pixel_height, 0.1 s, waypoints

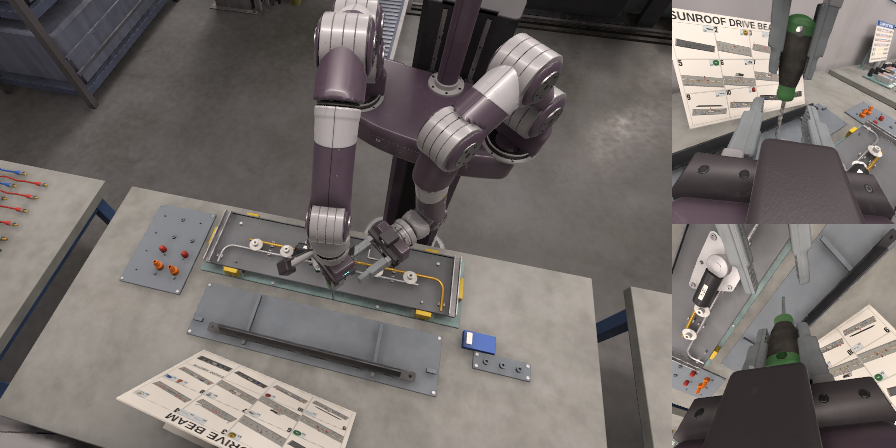R -27 757 311, -1 100 0, 58 1 -81, 31. L 24 795 345, -81 7 -58, -59 0 81, 45. Base. Camera 1015, -2 87 50, 100 2 0

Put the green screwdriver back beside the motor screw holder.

R331275259500501499469 L345273221 B500501499
